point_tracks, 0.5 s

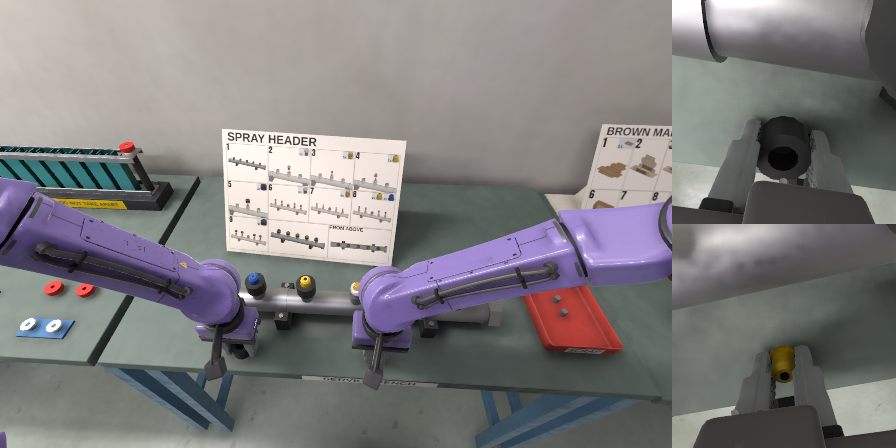R 76 252 595, 0 70 72, 100 6 -6, 18. L -187 243 608, 0 69 72, 100 6 -5, 37. Base. Head 5 46. Camera 622, 0 -69 -72
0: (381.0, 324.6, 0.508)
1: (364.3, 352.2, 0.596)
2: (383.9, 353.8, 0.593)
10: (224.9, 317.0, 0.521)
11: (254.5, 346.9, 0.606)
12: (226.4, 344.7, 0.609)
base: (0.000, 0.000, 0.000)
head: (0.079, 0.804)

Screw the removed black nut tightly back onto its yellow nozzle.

0: (384.8, 311.3, 0.474)
1: (371.5, 343.0, 0.561)
2: (382.5, 343.9, 0.560)
10: (221.3, 310.9, 0.505)
11: (243.0, 341.7, 0.591)
12: (232.7, 340.9, 0.592)
